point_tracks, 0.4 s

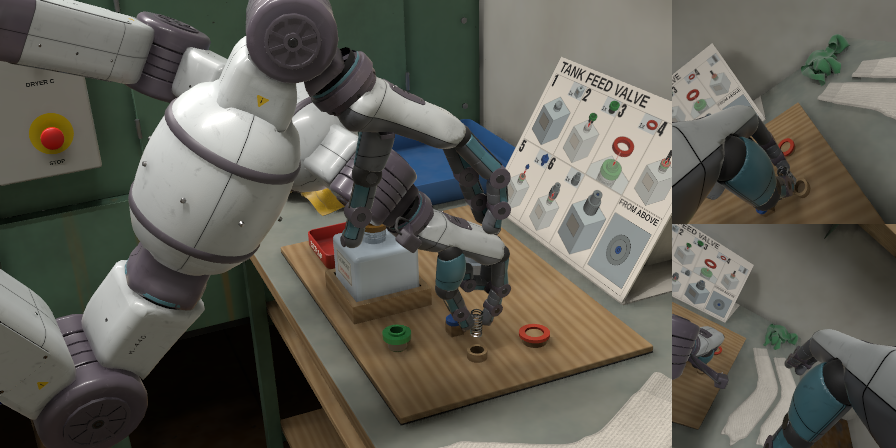R 87 -2 945, 8 90 42, 98 -15 13, 119, tips 21 -13 152, 30 130 154, 6 130 155. L 188 124 1237, 12 89 45, -94 25 -25, 0, tips 21 -46 152, 24 -73 154, 9 -56 79. Base. Camera 732, -7 -90 -43
0: (413.8, 110.1, 0.894)
1: (353.4, 230.7, 0.936)
2: (483.2, 210.7, 0.954)
3: (0.021, -0.013, 0.152)
4: (0.030, 0.130, 0.154)
5: (0.006, 0.130, 0.155)
10: (469.0, 236.7, 1.183)
11: (467.2, 316.6, 1.234)
12: (480.4, 312.5, 1.239)
13: (0.021, -0.046, 0.152)
14: (0.024, -0.073, 0.154)
15: (0.009, -0.056, 0.079)
base: (0.000, 0.000, 0.000)

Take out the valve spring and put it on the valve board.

0: (413.7, 110.6, 0.894)
1: (353.6, 231.3, 0.936)
2: (483.4, 210.9, 0.954)
10: (471.3, 241.5, 1.182)
11: (468.0, 320.5, 1.236)
12: (481.3, 316.5, 1.241)
13: (0.022, -0.052, 0.151)
14: (0.025, -0.068, 0.152)
